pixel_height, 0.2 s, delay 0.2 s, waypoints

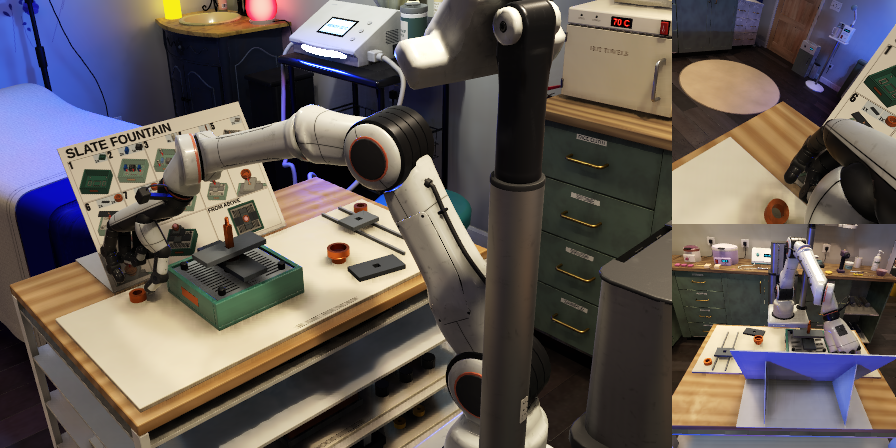R -415 696 1223, -12 97 -20, -84 2 55, 38, tips 22 25 167, 21 108 168, 9 62 105, -14 57 94, -30 55 85. Base. Camera 740, -2 43 90, 100 5 0

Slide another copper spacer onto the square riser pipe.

R135290029500500502500t498500500i500500500m500500500r500500499l500500500 B500500500
